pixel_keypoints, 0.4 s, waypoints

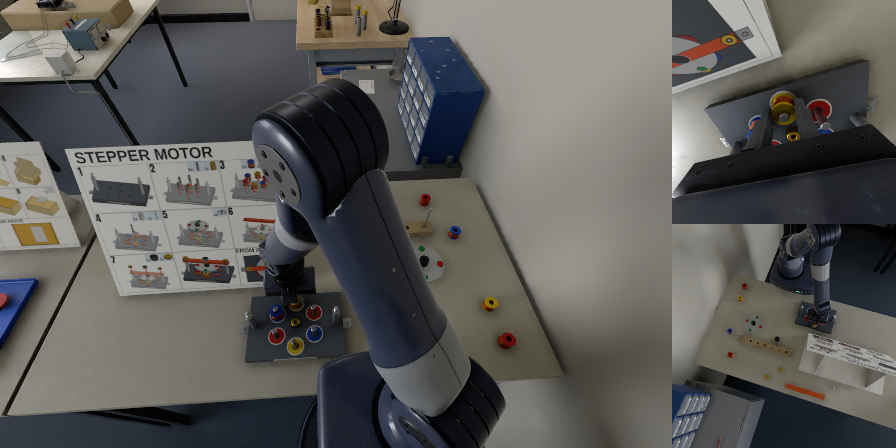R -101 186 752, 0 61 80, 100 -5 3, 30. Base. Head -3 53. Camera 758, 0 -60 -80

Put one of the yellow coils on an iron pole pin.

R452577501446612501472609502 B500500500 E500500
